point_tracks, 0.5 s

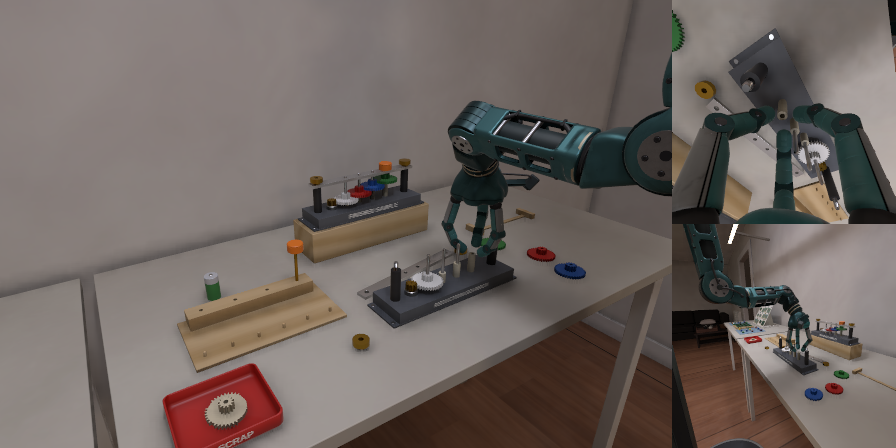R 257 39 827, 4 91 40, -50 37 -79, 24, tips 0 -20 152, 18 10 152, -17 10 152. Base. Camera 1257, -3 -92 -40
0: (478.7, 182.7, 0.779)
1: (475.5, 239.2, 0.844)
2: (469.5, 248.7, 0.810)
3: (0.000, -0.020, 0.152)
4: (0.018, 0.010, 0.152)
5: (-0.017, 0.010, 0.152)
base: (0.000, 0.000, 0.000)

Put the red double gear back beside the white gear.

0: (490.1, 157.5, 0.771)
1: (486.3, 215.9, 0.839)
2: (480.1, 225.4, 0.801)
3: (0.000, -0.023, 0.152)
4: (0.020, 0.011, 0.152)
5: (-0.020, 0.011, 0.152)
